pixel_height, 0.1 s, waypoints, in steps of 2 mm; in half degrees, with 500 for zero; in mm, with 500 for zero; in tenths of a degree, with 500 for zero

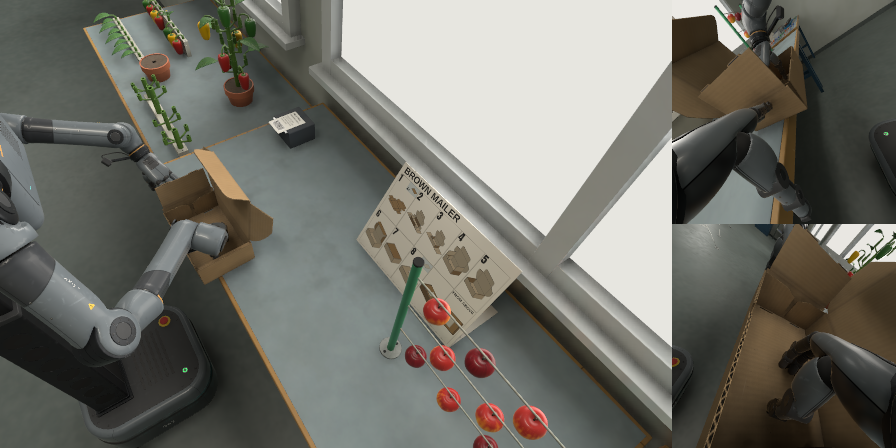R -343 1076 710, 1 100 0, -25 0 97, 49, tips 17 14 124, 26 79 124, 6 80 124, -16 80 121. L -547 1065 921, 9 99 -6, -83 11 54, 96, tips 17 13 122, 34 -147 91, 6 -153 102, -22 -144 97. Base. Camera 1895, 1 80 60, 100 -2 0

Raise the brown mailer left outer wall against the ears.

R216251404502499501485t499506500i500500501m500501500r500500500 L170190420500519500500t500500500i501496494m500497495r500500500 B500500500
